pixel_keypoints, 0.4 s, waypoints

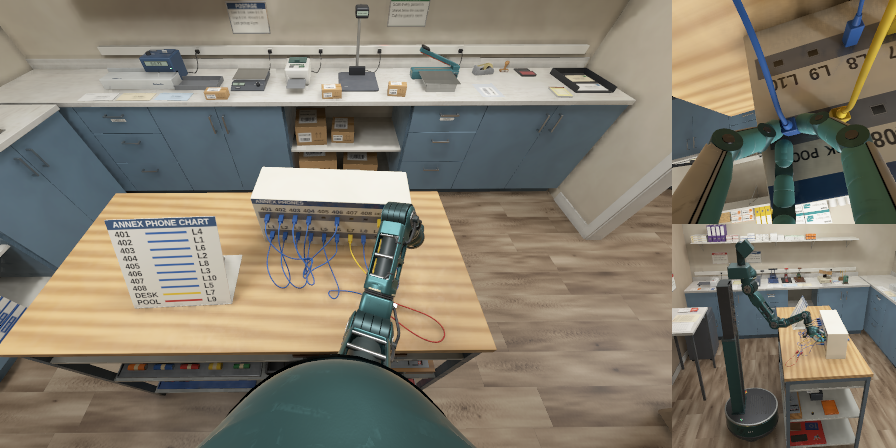R 196 4 830, 3 -14 99, -67 -74 -8, 14, tips 0 -9 153, 18 11 154, -14 8 152. Base. Head 0 50. Camera 802, 0 -64 -77

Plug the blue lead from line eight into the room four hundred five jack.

R568512497562505497558499498t500507497i487493495m500500500 B500500500
